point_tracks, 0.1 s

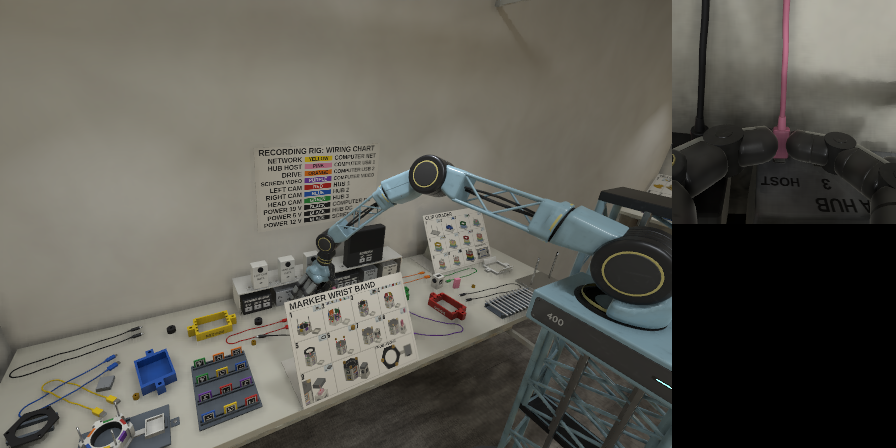R -87 302 1362, -22 86 45, -80 11 -60, 5, tips 0 -17 159, 30 95 176, 0 12 160, -30 94 176. Base. Camera 1636, 5 -92 -39
0: (320.1, 272.0, 1.308)
1: (316.9, 294.0, 1.369)
2: (311.9, 295.4, 1.354)
3: (0.000, -0.017, 0.159)
4: (0.030, 0.095, 0.176)
5: (0.000, 0.012, 0.160)
6: (-0.030, 0.094, 0.176)
base: (0.000, 0.000, 0.000)

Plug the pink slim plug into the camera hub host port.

0: (320.0, 270.3, 1.300)
1: (316.2, 292.6, 1.360)
2: (312.2, 293.7, 1.349)
3: (0.000, -0.008, 0.153)
4: (0.030, 0.094, 0.177)
5: (0.000, 0.002, 0.154)
6: (-0.030, 0.095, 0.176)
